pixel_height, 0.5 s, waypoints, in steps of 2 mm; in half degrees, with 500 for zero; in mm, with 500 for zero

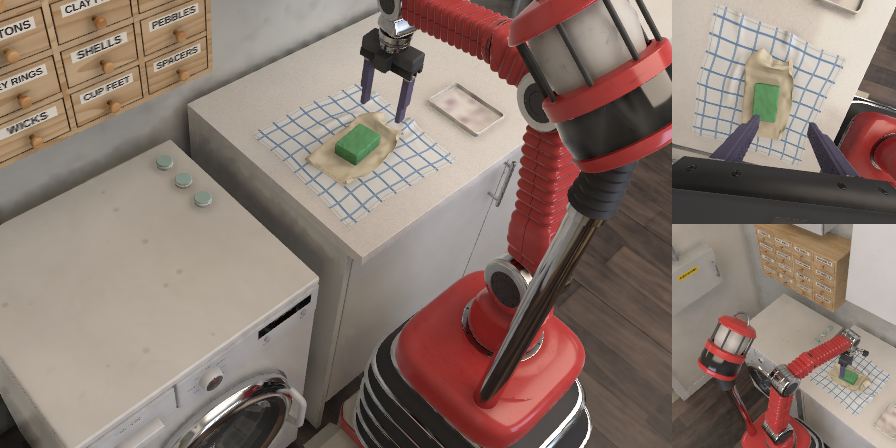R 207 1040 1241, 1 100 -1, 79 -1 -61, 83. Camera 2120, 8 76 65, 100 -10 0

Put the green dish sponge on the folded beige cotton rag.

done
